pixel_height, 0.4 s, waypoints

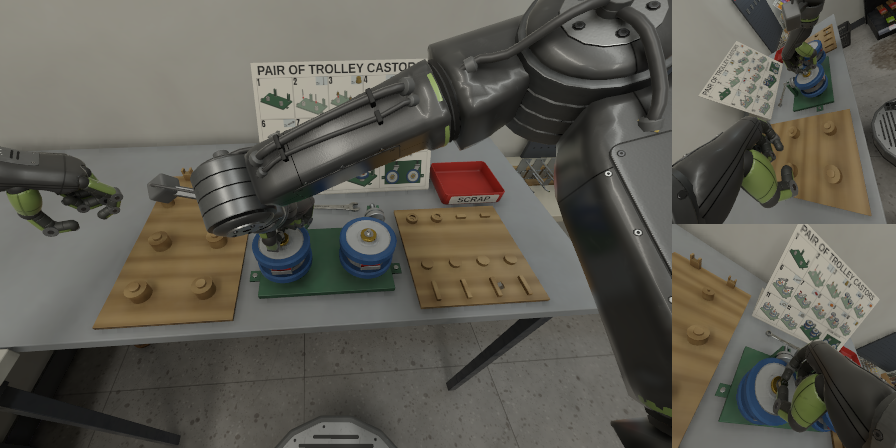R -91 378 309, -1 100 1, 20 -1 98, 2, tips 17 33 106, 18 56 109, 7 45 63, -10 43 56, -22 41 51. L -366 322 288, 1 100 1, -83 1 -56, 13, tips 18 -27 106, 17 -67 107, 6 -44 75, -10 -40 66, -22 -39 59. Base. Head 0 48. Camera 489, 0 74 67, 100 0 0

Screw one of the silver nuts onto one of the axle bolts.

R282238109499603500498t501502498i501492495m500500500r500499501l501499501 L093222167500500500501t500500500i500500500m501500500r500500500l500500500 B500500500 E501499
